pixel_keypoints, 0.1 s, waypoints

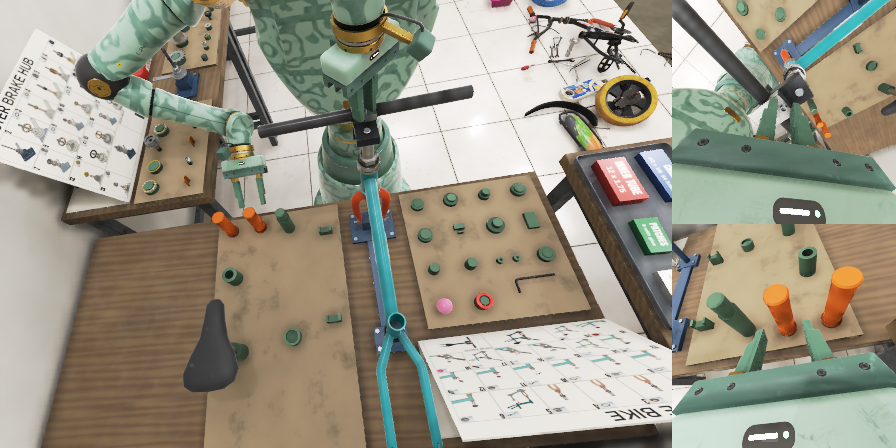R -234 -61 859, 16 97 15, -99 15 7, 50. L 47 -192 511, 12 42 90, -68 69 -23, 19. Base. Camera 787, -13 -43 -90

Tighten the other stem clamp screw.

R407401500 L523222501519337501534316500 B499500500
